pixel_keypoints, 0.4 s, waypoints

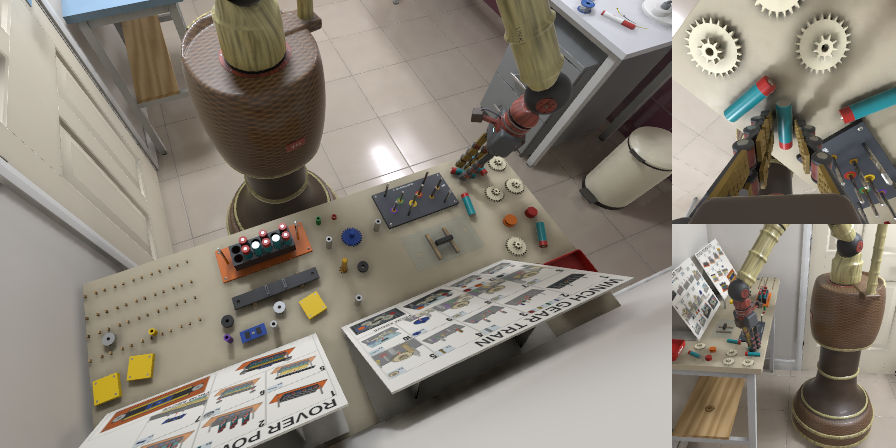R 346 -146 939, -26 41 88, -27 84 -47, 27. Base. Camera 774, 2 -48 -88

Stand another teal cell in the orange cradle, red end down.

R657376500629413493628421507 B500500500
